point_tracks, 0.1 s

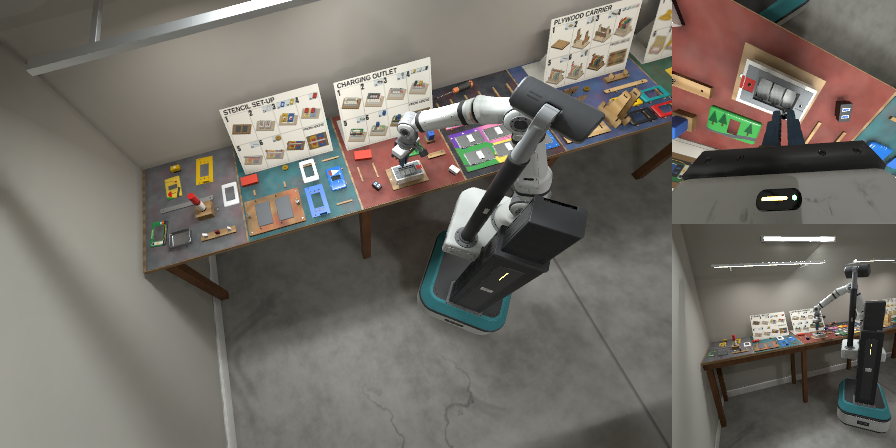R 278 -255 1363, 9 43 90, -71 66 -24, 8. Base. Camera 1226, -9 -43 -90
0: (405.3, 142.6, 1.255)
1: (404.6, 159.3, 1.367)
2: (400.1, 163.4, 1.360)
base: (0.000, 0.000, 0.000)

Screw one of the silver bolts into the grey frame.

0: (400.4, 147.2, 1.259)
1: (399.2, 163.9, 1.370)
2: (396.6, 167.2, 1.365)
